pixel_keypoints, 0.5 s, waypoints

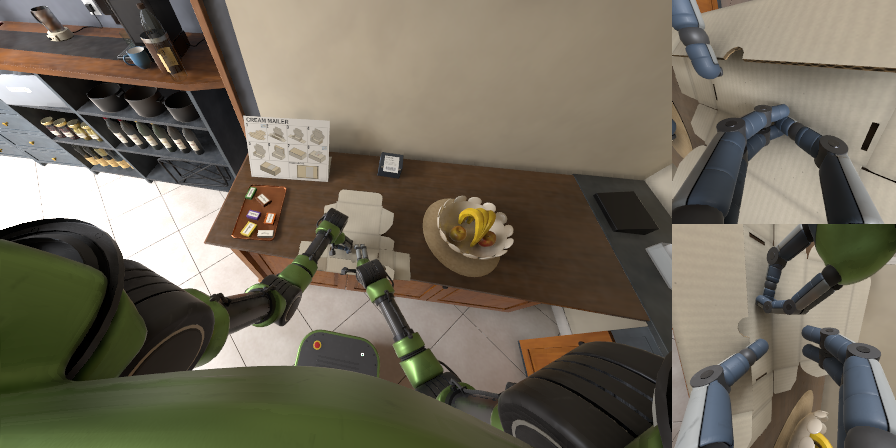R 96 123 934, -7 -42 90, -5 -90 -42, 37, tips 0 -26 145, 12 28 146, -12 28 147. L 49 112 1010, 50 52 70, -85 12 51, 0, tips 0 -2 142, 12 -3 145, -12 -4 145. Base. Camera 939, 0 -51 -86

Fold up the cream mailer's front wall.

R529574480523562491523532476t500464500i500501500m500500500 L496519506508538505512538505t500501501i500502500m500502500 B500500500
